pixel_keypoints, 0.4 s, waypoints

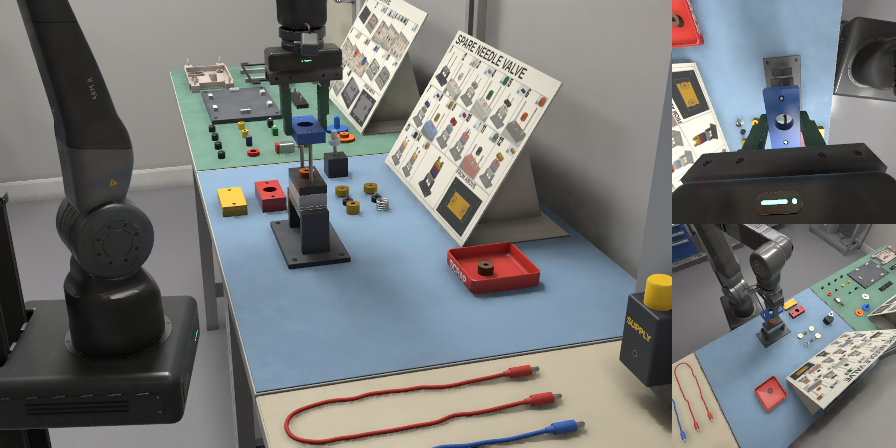R -48 -153 1300, 1 91 41, -97 11 -22, 44. Base. Camera 598, -1 -91 -41

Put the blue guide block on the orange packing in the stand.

R466247504486359503451363504 B500500500
